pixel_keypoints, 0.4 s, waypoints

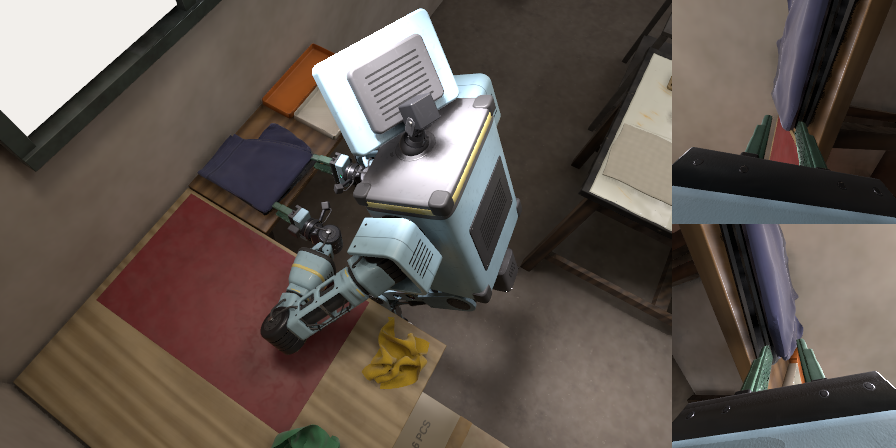R -64 -207 1550, -86 -33 38, -18 -51 -84, 35. L -180 -44 1465, -79 -44 43, 15 54 83, 34. Base. Camera 1364, 0 -44 -90

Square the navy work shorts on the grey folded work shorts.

R510419497482414501477395497 L470502496444486501439468496 B500500500
